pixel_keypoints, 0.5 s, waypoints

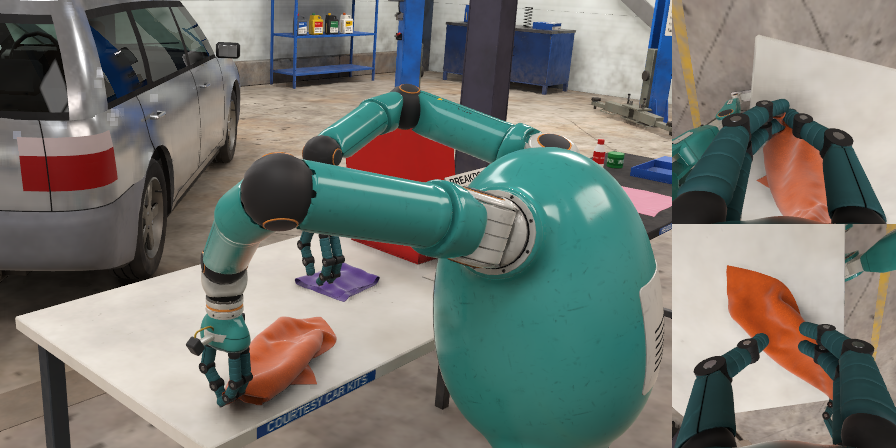R -35 94 1529, -4 95 31, 59 27 -76, 33, tips 0 -26 145, 12 25 147, -12 24 147. L -183 280 1295, -4 95 31, -82 -20 53, 0, tips 0 7 145, 12 -2 147, -12 -4 147. Base. Camera 717, 4 -95 -30

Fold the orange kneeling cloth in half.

R482515459480598462481613457t500500500i500499500m500501500 L389653500t500472482i500523487m500525485 B501500500
